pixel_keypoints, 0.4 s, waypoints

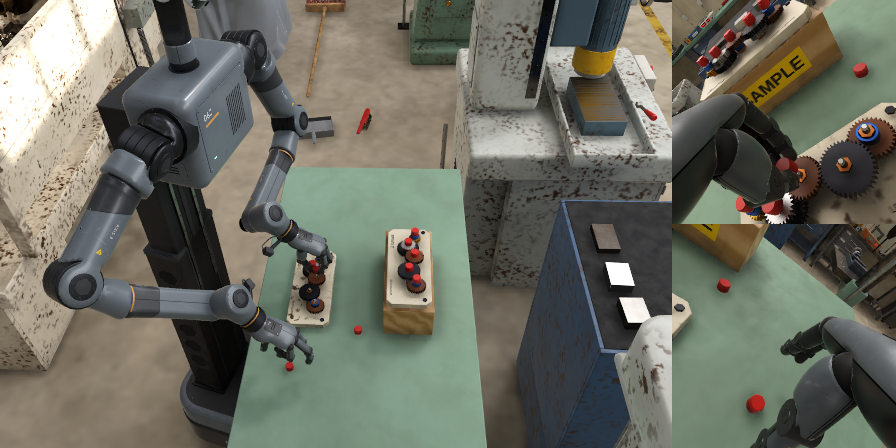R -123 317 1522, 5 72 70, 97 13 -21, 96, tips 17 -12 122, 29 103 125, 6 106 125, -13 40 67. L -57 125 1705, 9 71 70, -100 4 9, 9, tips 15 -33 123, 24 -58 125, 6 -59 124, -13 -42 57. Base. Camera 1358, -5 -71 -70

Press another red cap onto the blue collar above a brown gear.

R444646501t500501501i500501500m500500500r500500500 L473523500476568501482567501t508463482i498520491m500519490r500499500 B500500500
